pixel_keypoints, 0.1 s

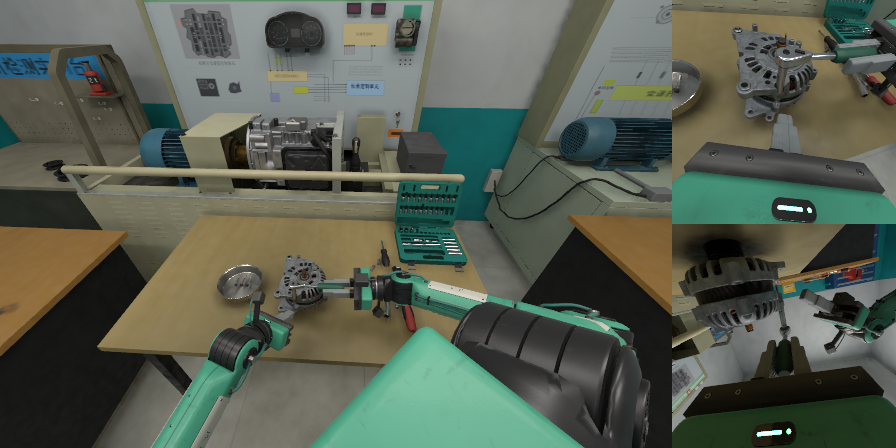R -23 180 720, -100 1 6, -4 61 -79, 21. L -131 253 711, 35 -1 94, 90 26 -34, 0. Camera 735, 0 -79 -62

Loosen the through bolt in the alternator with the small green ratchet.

R529570560490579514491587538 L425661500
